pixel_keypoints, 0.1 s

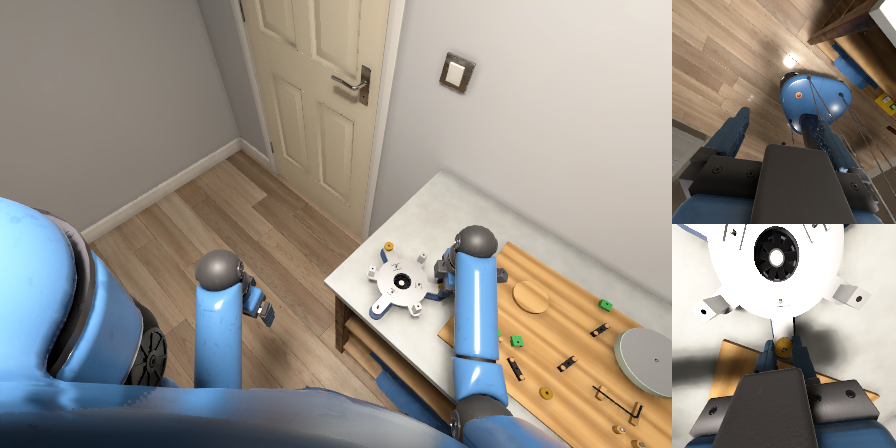R 280 164 827, 0 56 83, 14 -82 55, 25. L -201 204 737, 0 56 83, 95 26 -17, 94. Base. Camera 836, 0 -56 -83

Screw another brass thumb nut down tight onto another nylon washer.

R621562500605597510608588491 L399601500 B500500500
